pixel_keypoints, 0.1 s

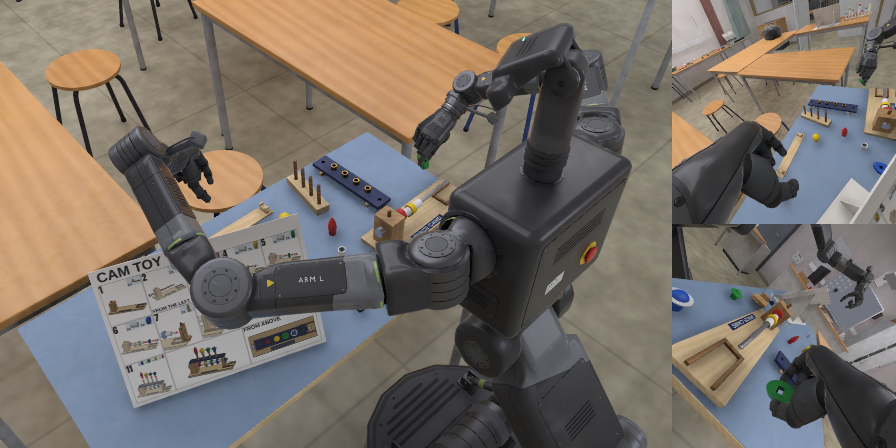R 243 -177 1647, -32 70 64, -58 39 -72, 15, tips 16 25 124, 15 67 125, 6 44 67, -10 41 60, -22 41 54. L -263 -74 1230, 34 65 68, 3 71 -70, 23, tips 15 -21 124, 15 -73 125, 6 -43 74, -10 -40 66, -22 -39 60. Base. Camera 1878, 0 -70 -72

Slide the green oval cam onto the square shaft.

R612353497592402494589406500t501506499i501494499m500500500r500500500l500500500 L341380500370457498373433502t500500500i500500500m500500499r500500500l500500500 B500500500
